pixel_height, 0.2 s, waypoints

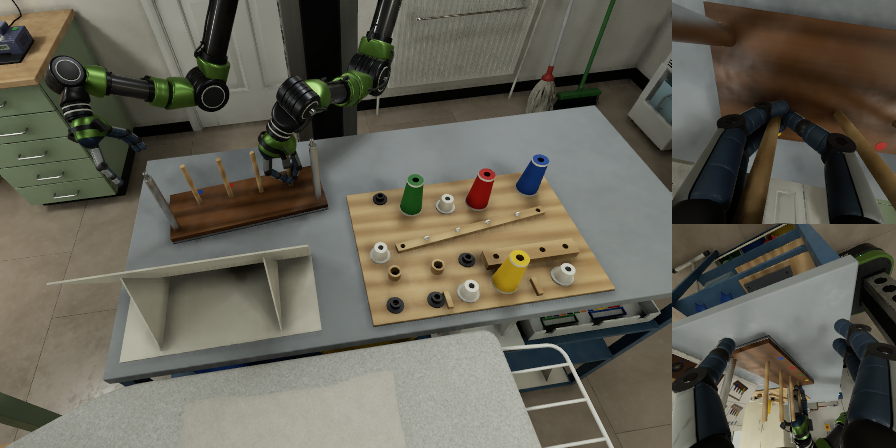R -570 718 756, 41 91 -5, 12 0 99, 110, tips 0 -65 146, 12 62 147, -12 63 147. L -158 759 730, 5 100 2, -96 5 -29, 0, tips 0 7 144, 12 -4 146, -12 -4 146. Base. Camera 813, -3 80 60, 100 4 0

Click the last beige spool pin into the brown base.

R127161095500500500501t500500500i500500500m500500500 L283171072499500504500t500498500i500500500m500499500 B500500500
